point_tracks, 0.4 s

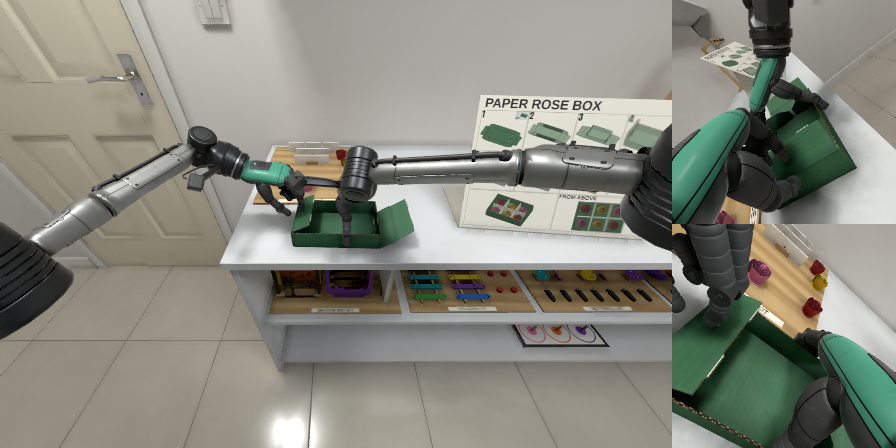R 23 -5 580, 0 74 68, 2 -68 74, 96, tips 14 -22 117, 21 119 116, 4 117 119, -13 121 112, -29 110 99. L -98 -35 561, 37 69 62, -93 27 26, 9, tips 15 -29 124, 15 -64 125, 6 -43 75, -10 -40 66, -21 -39 60. Base. Head 0 27. Camera 1192, 0 -74 -67
0: (345.8, 177.8, 0.499)
1: (344.7, 238.3, 0.537)
2: (344.2, 205.8, 0.623)
3: (0.014, -0.022, 0.117)
4: (0.021, 0.119, 0.116)
5: (0.004, 0.117, 0.119)
6: (-0.013, 0.121, 0.112)
7: (-0.029, 0.110, 0.099)
10: (264.0, 164.6, 0.486)
11: (287.2, 209.8, 0.564)
12: (298.4, 206.2, 0.557)
13: (0.015, -0.029, 0.124)
14: (0.015, -0.064, 0.125)
15: (0.006, -0.043, 0.075)
16: (-0.010, -0.040, 0.066)
17: (-0.021, -0.039, 0.060)
base: (0.000, 0.000, 0.000)
head: (0.005, 0.479)

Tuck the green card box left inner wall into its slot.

0: (345.4, 178.9, 0.501)
1: (344.4, 239.2, 0.539)
2: (343.7, 206.9, 0.625)
3: (0.015, -0.018, 0.119)
4: (0.021, 0.116, 0.117)
5: (0.004, 0.115, 0.120)
7: (-0.027, 0.108, 0.100)
10: (267.2, 166.2, 0.491)
11: (289.4, 211.1, 0.569)
12: (301.3, 207.3, 0.560)
14: (0.014, -0.069, 0.126)
head: (0.004, 0.477)
